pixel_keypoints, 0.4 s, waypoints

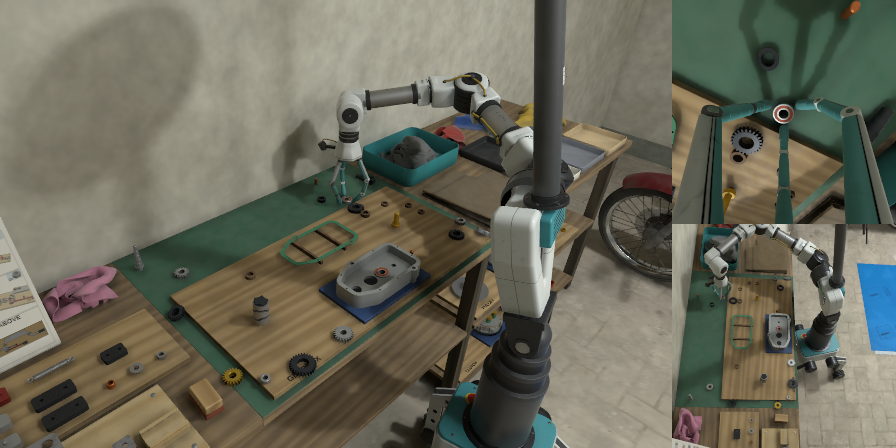R 34 -84 1653, -2 83 56, 72 -38 59, 42, tips 0 -28 200, 24 13 199, -24 14 199. Base. Camera 872, 3 -83 -56

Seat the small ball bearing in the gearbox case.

R511410500504464502515455499t500502500i500500500m501500500 B500500500
